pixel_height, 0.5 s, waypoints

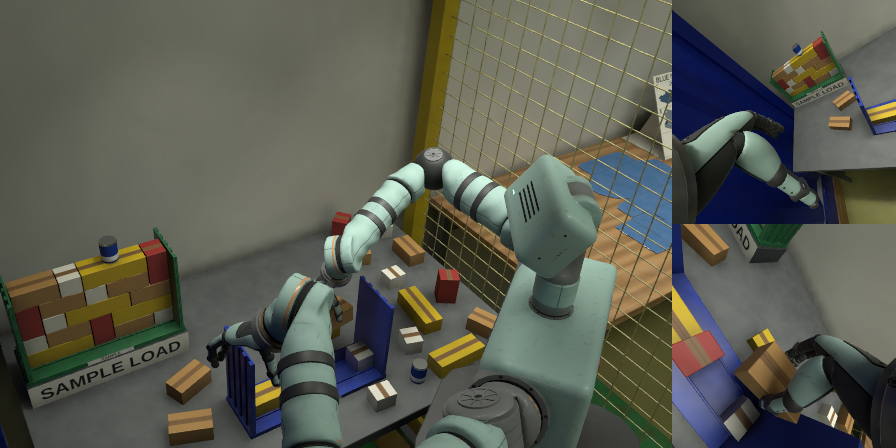R 42 1033 1126, 29 95 -11, -63 28 73, 46, tips 13 10 105, 18 68 105, 3 68 105. L -92 788 726, 0 100 0, 91 0 -42, 81, tips 13 10 103, 18 -89 104, 3 -90 105. Base. Camera 1188, 3 58 82, 100 -5 0

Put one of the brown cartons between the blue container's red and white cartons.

R337345097499521497485t501518498i499490499m500494499 L246368400500500500500 B500500500
